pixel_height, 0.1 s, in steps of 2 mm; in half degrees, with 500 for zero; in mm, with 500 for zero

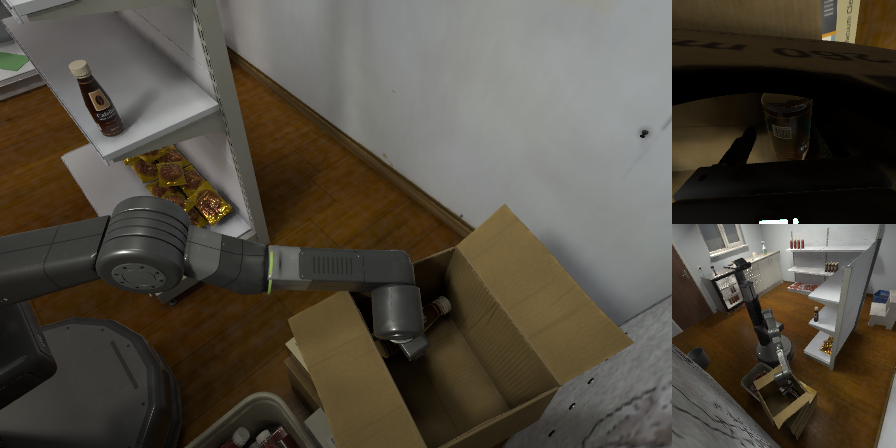R 140 783 324, 20 95 25, -53 -11 84, 81. Camera 1328, 0 79 61, 100 0 0

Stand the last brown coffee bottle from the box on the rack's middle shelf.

R403333272500500500460
